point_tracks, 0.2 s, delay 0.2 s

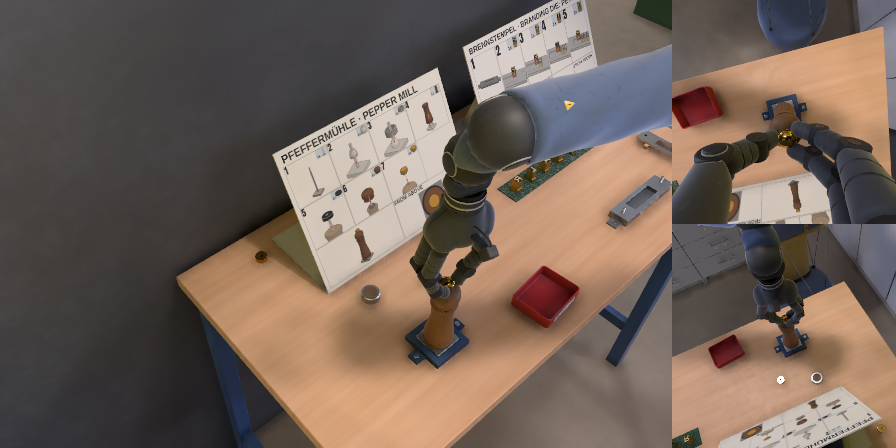R 186 91 1072, 1 69 73, -92 29 -26, 11, tips 0 -17 175, 15 18 177, -15 15 176. Base. Camera 1034, -1 -68 -73
0: (457.4, 228.5, 0.985)
1: (456.3, 275.2, 1.076)
2: (439.8, 281.0, 1.068)
3: (0.000, -0.017, 0.175)
4: (0.015, 0.018, 0.177)
5: (-0.015, 0.015, 0.176)
base: (0.000, 0.000, 0.000)

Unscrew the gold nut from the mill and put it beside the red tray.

0: (456.0, 227.7, 0.987)
1: (449.2, 272.8, 1.081)
2: (445.6, 281.6, 1.068)
3: (0.000, 0.000, 0.168)
4: (0.015, 0.004, 0.172)
5: (-0.015, 0.005, 0.174)
